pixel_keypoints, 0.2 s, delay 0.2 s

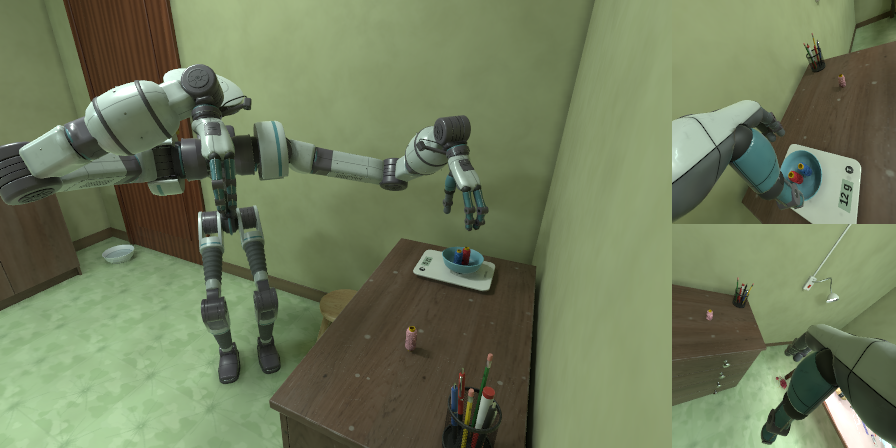R -254 -73 854, 1 91 41, 29 39 -87, 119, tips 21 -14 152, 30 130 154, 6 130 155. L 355 -24 1055, 2 91 41, -29 -39 87, 100, tips 21 2 153, 30 -118 155, 6 -118 155. Camera 610, -1 -91 -41

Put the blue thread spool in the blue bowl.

R384375500 L614391524599442525623462520t500500500i500500500m500499500
